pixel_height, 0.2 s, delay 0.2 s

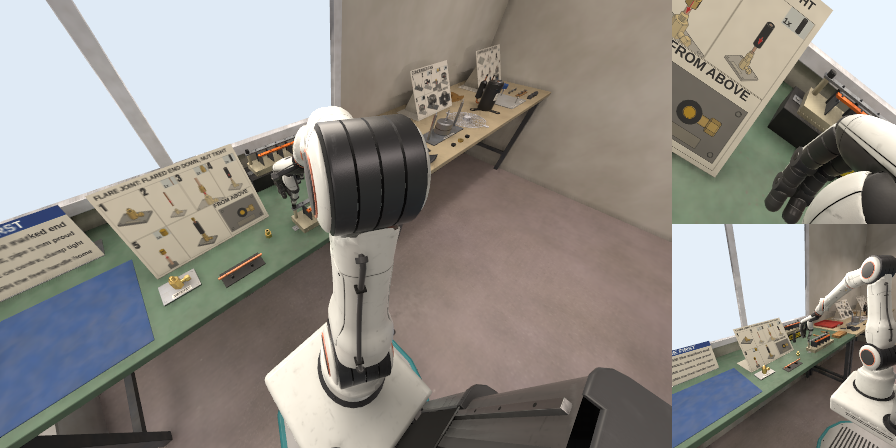R -170 551 635, -2 100 2, -65 -3 76, 24, tips 23 44 177, 34 89 178, 9 89 178, -14 57 93, -31 55 84. Base. Head -41 48. Camera 669, 0 74 67, 100 0 0

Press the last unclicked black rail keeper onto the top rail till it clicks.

R290196122501500501500t497500500i500500500m500500500r500501499l500500500 E501500
